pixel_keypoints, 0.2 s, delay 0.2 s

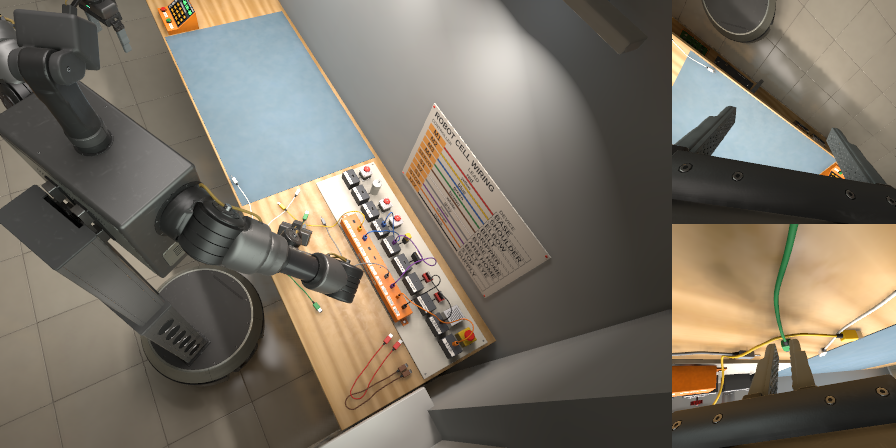R -131 9 1468, 13 -26 96, -95 -32 4, 15. L -640 -533 1135, -11 44 89, -80 -57 18, 110. Base. Camera 1360, 11 -44 -89

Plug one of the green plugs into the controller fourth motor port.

R456519511471508510457501511 L259161500 B500500500
